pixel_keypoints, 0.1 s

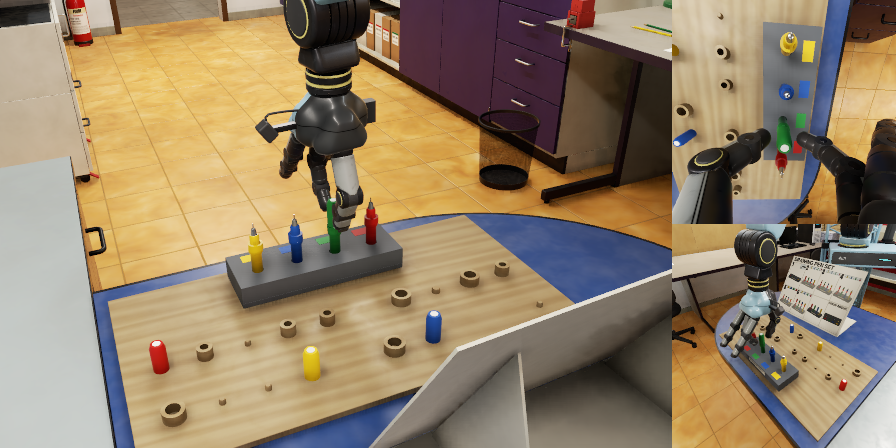R -4 -26 952, 3 85 53, -39 -48 79, 34, tips 0 -30 176, 30 119 162, 0 27 178, -30 124 157. Camera 566, -3 -87 -49

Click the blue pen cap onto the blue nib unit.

R493356500504485498488457501t500500500i500504497r500500500
